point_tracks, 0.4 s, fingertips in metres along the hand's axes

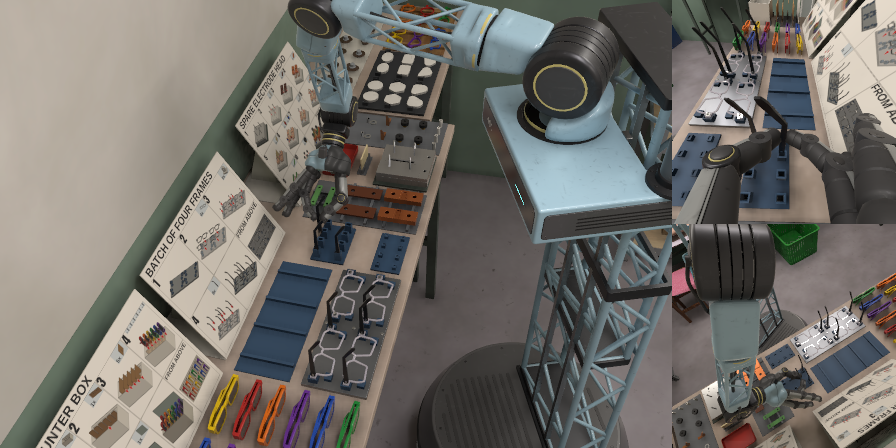R -44 -27 1830, -19 97 -13, -96 -16 25, 3, tips 0 -15 175, 30 102 174, 0 11 178, -30 94 176. Camera 1390, -7 -70 -71
0: (327.0, 167.0, 1.847)
1: (322.1, 213.0, 1.828)
2: (313.5, 211.6, 1.833)
3 thumb: (0.000, -0.015, 0.175)
4 index: (0.030, 0.102, 0.174)
5 middle: (0.000, 0.011, 0.178)
6 ring: (-0.030, 0.094, 0.176)

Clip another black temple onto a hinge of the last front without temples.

0: (325.7, 145.6, 1.797)
1: (320.3, 192.5, 1.778)
2: (312.5, 191.3, 1.783)
3 thumb: (0.000, -0.006, 0.171)
4 index: (0.030, 0.108, 0.170)
5 middle: (0.000, -0.005, 0.171)
